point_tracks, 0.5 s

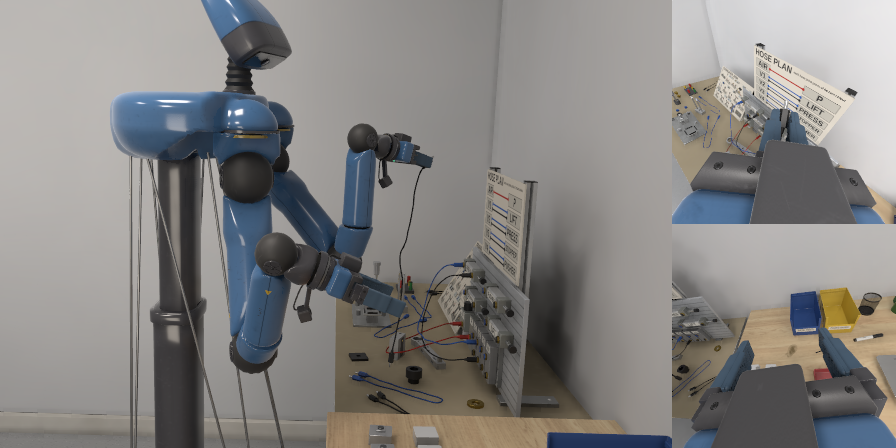R 98 136 1216, 91 38 18, 13 17 -98, 94. L 234 -165 1781, 76 19 63, 61 15 -78, 14. Base. Camera 785, 3 -98 -17
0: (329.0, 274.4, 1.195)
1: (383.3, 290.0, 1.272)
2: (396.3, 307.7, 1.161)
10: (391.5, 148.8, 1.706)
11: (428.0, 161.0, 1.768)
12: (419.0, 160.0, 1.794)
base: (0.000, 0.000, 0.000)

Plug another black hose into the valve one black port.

0: (329.2, 274.1, 1.195)
1: (383.4, 289.8, 1.273)
2: (396.5, 307.4, 1.161)
10: (381.4, 142.0, 1.697)
11: (416.9, 153.2, 1.764)
12: (411.6, 152.7, 1.780)
